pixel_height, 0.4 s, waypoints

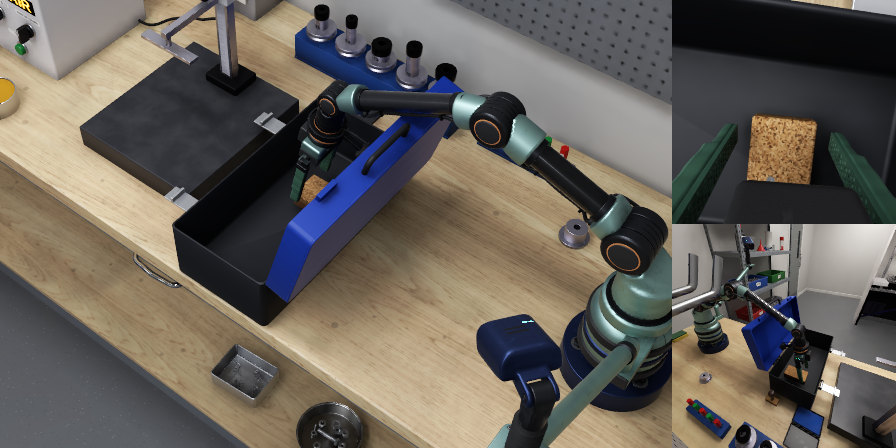R -21 1341 1212, -18 98 12, 58 0 82, 80. Camera 1396, 1 77 64, 100 -2 0

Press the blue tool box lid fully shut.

R310175065500500500500
